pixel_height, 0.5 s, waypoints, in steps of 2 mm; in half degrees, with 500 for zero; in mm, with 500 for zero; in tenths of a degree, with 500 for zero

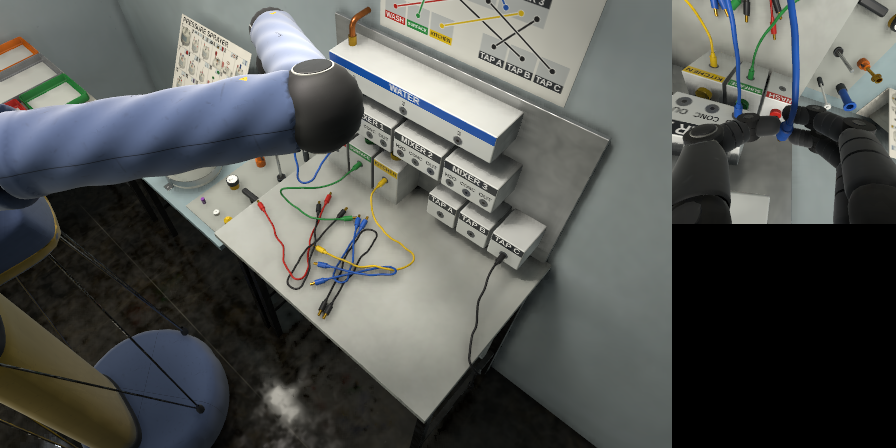R -119 870 1018, 22 91 36, -89 3 46, 4, tips 0 -15 158, 15 7 159, -15 16 160. Base. Camera 1961, -5 80 60, 100 6 0

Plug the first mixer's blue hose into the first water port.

R332104574516515494496t500504498i500499499m500494497 B500500500
